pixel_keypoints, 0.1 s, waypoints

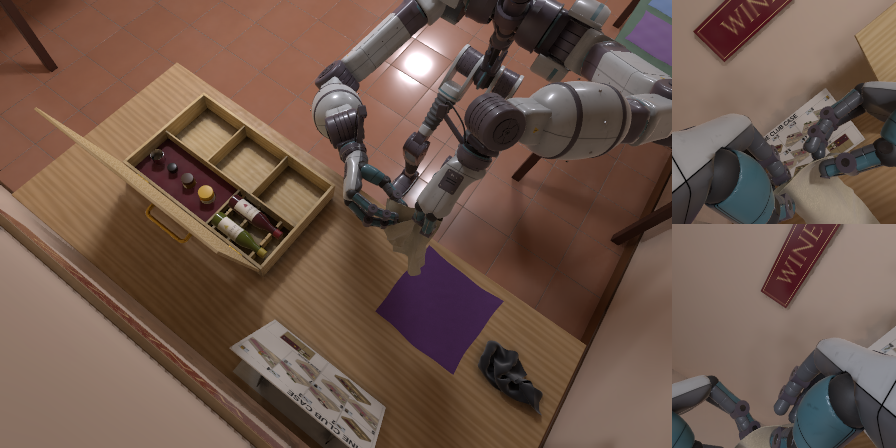R 130 -31 965, 80 58 -18, -60 71 -36, 15, tips 21 40 153, 30 76 155, 6 76 154. L 201 -14 946, 2 43 90, 60 -73 33, 0, tips 22 -50 152, 30 -69 154, 6 -68 153. Base. Camera 2197, 8 -40 -91

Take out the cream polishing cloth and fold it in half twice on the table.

R514433501563468501552488499t500499500i500500500m500500500 L601447501594484500589494500t501491497i500508497m500500500 B501500500
